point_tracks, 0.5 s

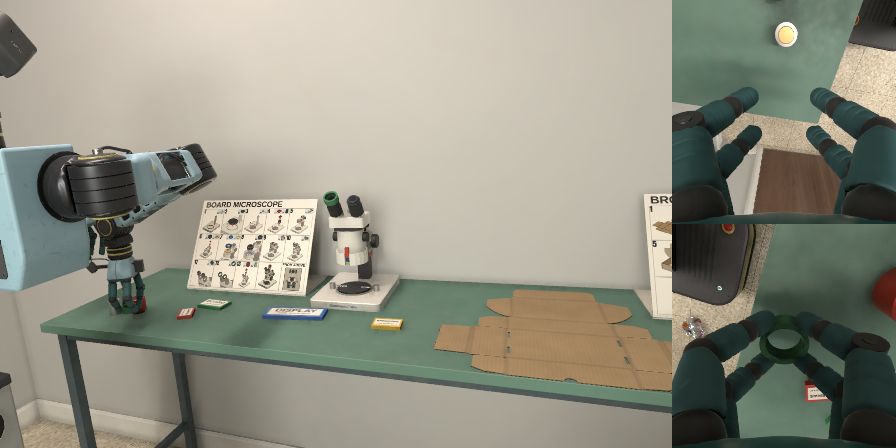R -541 216 1239, 8 98 20, -1 -20 98, 14, tips 20 -14 129, 19 16 130, -19 15 130, -19 -15 130. L -698 83 1337, 7 98 20, -18 21 -96, 40, tips 18 28 131, 19 -28 131, -19 -28 131, -19 28 131. Base. Camera 1262, -7 -98 -20
0: (120.8, 261.3, 1.215)
1: (125.7, 307.8, 1.222)
2: (131.1, 302.9, 1.256)
3: (0.020, -0.014, 0.129)
4: (0.019, 0.016, 0.130)
5: (-0.019, 0.015, 0.130)
6: (-0.019, -0.015, 0.130)
10: (80.6, 210.6, 1.313)
11: (80.9, 255.2, 1.309)
12: (95.2, 249.5, 1.366)
13: (0.018, 0.028, 0.131)
14: (0.019, -0.028, 0.131)
15: (-0.019, -0.028, 0.131)
16: (-0.019, 0.028, 0.131)
base: (0.000, 0.000, 0.000)

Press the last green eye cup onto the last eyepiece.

0: (122.1, 244.1, 1.205)
1: (128.8, 289.9, 1.221)
2: (132.0, 287.2, 1.240)
3: (0.018, 0.002, 0.122)
4: (0.020, -0.012, 0.115)
5: (-0.018, -0.012, 0.115)
6: (-0.019, 0.013, 0.114)
10: (80.6, 210.6, 1.313)
11: (80.8, 255.2, 1.308)
12: (95.3, 249.4, 1.366)
14: (0.019, -0.029, 0.131)
